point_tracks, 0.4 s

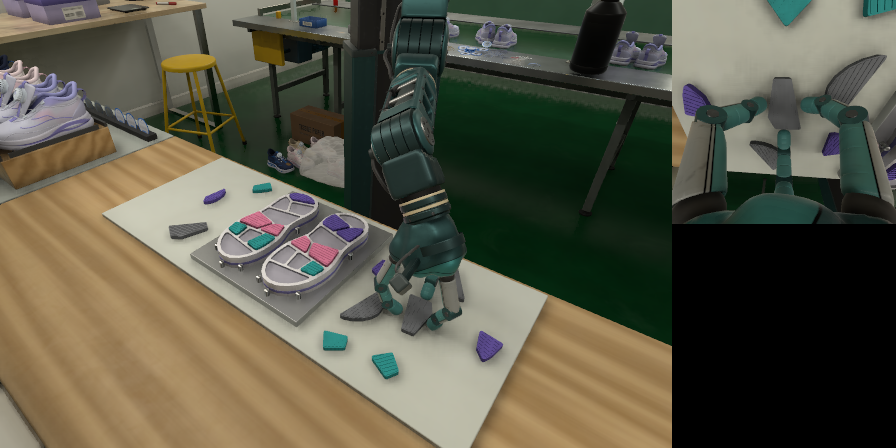R 122 119 606, 2 81 59, -49 -51 71, 47, tips 0 -32 153, 27 16 152, -27 16 152. Base. Camera 1300, -1 -81 -59
0: (427.7, 240.3, 0.536)
1: (433.1, 319.9, 0.583)
2: (404.3, 290.4, 0.630)
3: (0.000, -0.032, 0.153)
4: (0.027, 0.016, 0.152)
5: (-0.027, 0.016, 0.152)
base: (0.000, 0.000, 0.000)

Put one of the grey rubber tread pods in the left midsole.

0: (427.6, 240.7, 0.536)
1: (427.5, 314.4, 0.592)
2: (409.3, 295.7, 0.622)
3: (0.000, -0.020, 0.152)
4: (0.018, 0.010, 0.152)
5: (-0.018, 0.010, 0.152)
